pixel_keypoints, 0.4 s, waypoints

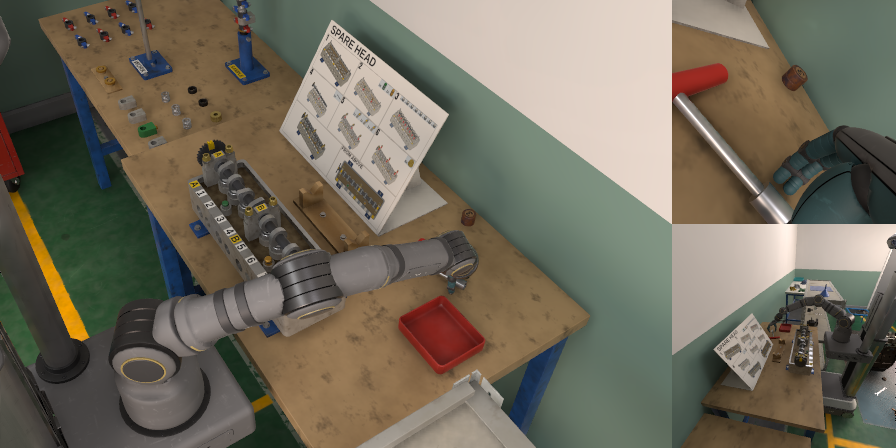R 243 112 1415, -2 70 71, 54 -60 60, 39, tips 13 13 105, 17 66 106, 4 65 105. Base. Camera 1101, 2 -70 -72

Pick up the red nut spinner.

R629520498612598497627565500t500496500i500504500m500503500 B500500500
